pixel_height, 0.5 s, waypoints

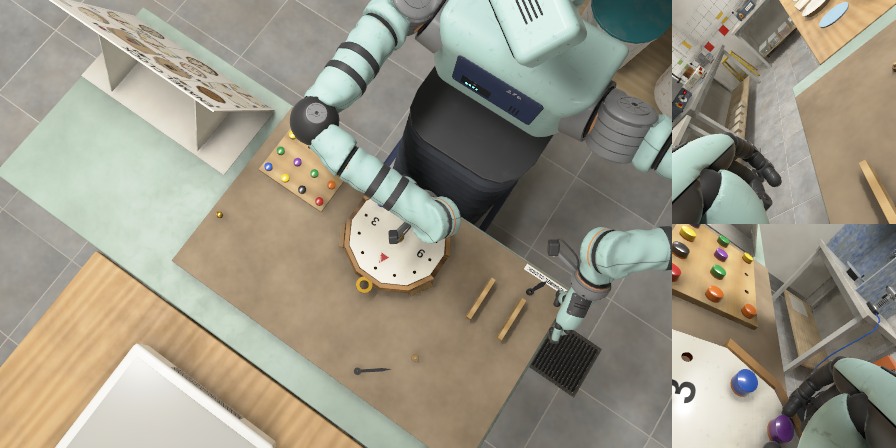R 157 1246 368, 0 100 0, -29 0 96, 15, tips 14 20 91, 14 56 92, 6 38 54. L 427 1148 107, 0 100 0, 27 0 96, 24, tips 14 -14 90, 13 -65 92, 5 -36 62. Base. Camera 1289, 1 97 24, 100 -1 0

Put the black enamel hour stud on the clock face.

R398196061500500500501t500500500i500502500m500499508 L552317142500500500501t500500500i500500500m500500500 B500500500
